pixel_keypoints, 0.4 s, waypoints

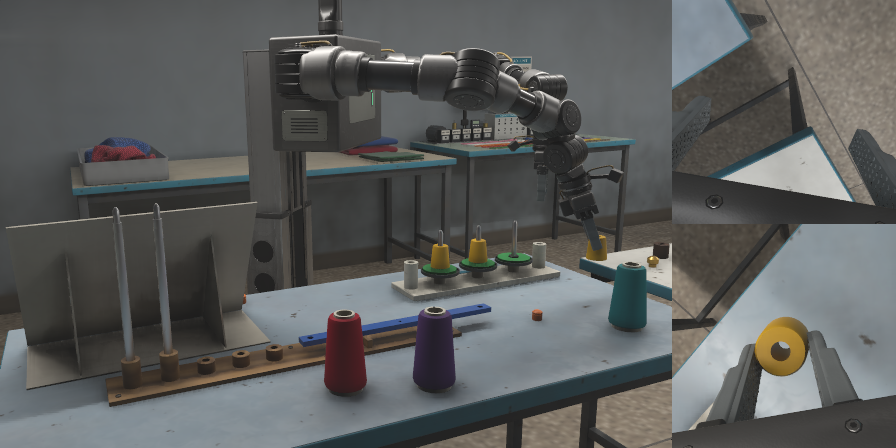R 576 39 1422, 36 92 13, -22 22 -95, 37. L 577 -87 1788, 2 98 22, 35 -21 91, 110. Camera 485, -2 -98 -22

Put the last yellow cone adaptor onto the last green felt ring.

R727400505742472500743479505 L706388500705447500702458500
